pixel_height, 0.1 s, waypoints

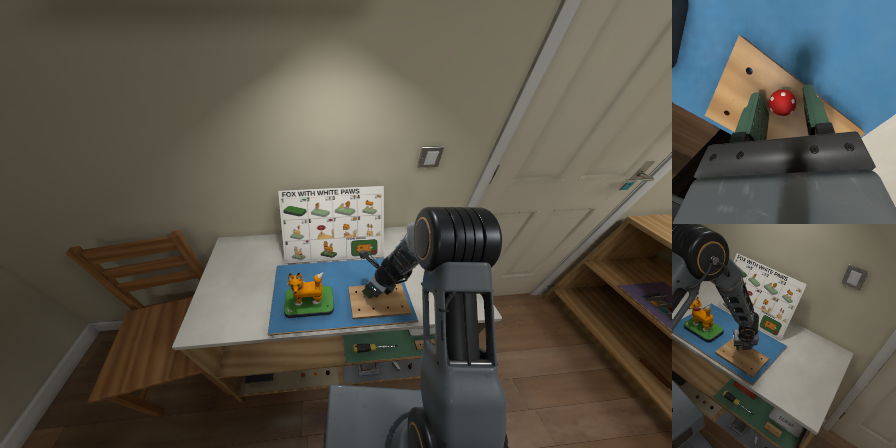R 128 712 463, -27 94 21, 63 1 77, 44. Base. Camera 761, 0 66 75, 100 0 0

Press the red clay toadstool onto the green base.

R371287049500499499460 B500500500
